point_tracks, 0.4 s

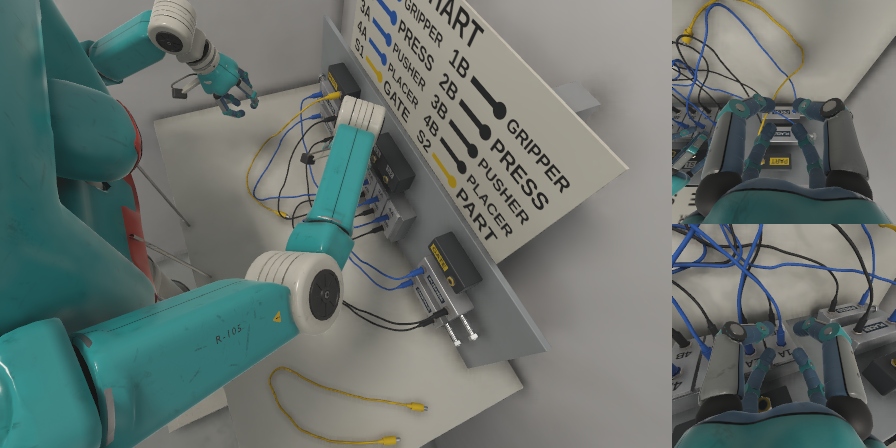R 20 -138 755, -8 11 99, 43 -89 14, 33, tips 0 -23 123, 23 0 123, 0 23 123, -23 0 123. L -206 -272 765, 31 29 90, -89 -24 38, 30, tips 0 22 123, 22 0 123, 0 -22 123, -22 0 123. Base. Camera 764, 9 -47 -88
0: (350.9, 141.8, 0.636)
1: (339.0, 171.2, 0.751)
2: (349.3, 150.4, 0.759)
3: (0.000, -0.023, 0.123)
4: (0.023, 0.000, 0.123)
5: (0.000, 0.023, 0.123)
6: (-0.023, 0.000, 0.123)
10: (208.5, 63.9, 0.656)
11: (234.5, 100.8, 0.774)
12: (252.3, 103.0, 0.755)
13: (0.000, 0.022, 0.123)
14: (0.022, 0.000, 0.123)
15: (0.000, -0.022, 0.123)
16: (-0.022, 0.000, 0.123)
base: (0.000, 0.000, 0.000)

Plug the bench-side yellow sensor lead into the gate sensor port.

0: (353.0, 140.2, 0.591)
1: (340.4, 172.1, 0.706)
2: (351.9, 150.6, 0.713)
6: (-0.023, 0.000, 0.124)
10: (208.4, 63.9, 0.656)
11: (234.5, 100.8, 0.774)
12: (252.2, 103.0, 0.755)
13: (0.000, 0.023, 0.124)
